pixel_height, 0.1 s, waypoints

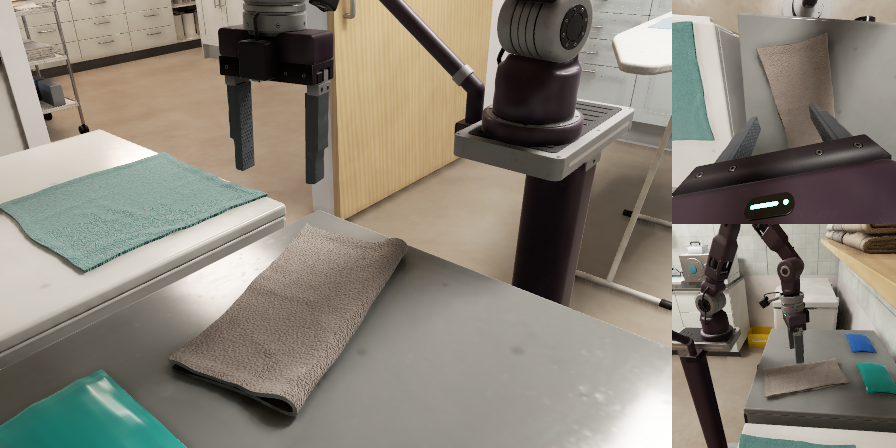R -72 242 603, -5 100 -5, 90 2 -44, 80. Camera 394, -2 47 88, 100 3 0

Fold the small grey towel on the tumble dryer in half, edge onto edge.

done
